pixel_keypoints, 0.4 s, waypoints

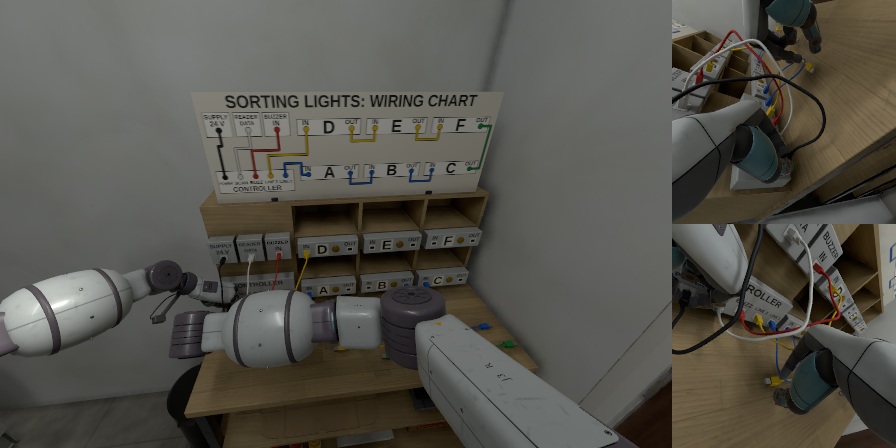R -200 335 717, 23 80 55, 52 -58 63, 11, tips 22 36 153, 23 80 155, 8 55 93. L -365 273 839, -7 55 83, -99 9 -15, 0, tips 22 -45 153, 24 -71 154, 8 -56 78. Base. Head 0 29. Camera 695, 0 -88 -48

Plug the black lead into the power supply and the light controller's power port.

R413633501426679497435661505t500499500i500500500m500500500 L381600505390617504396616504t503483495i502517494m500500500 B500500500
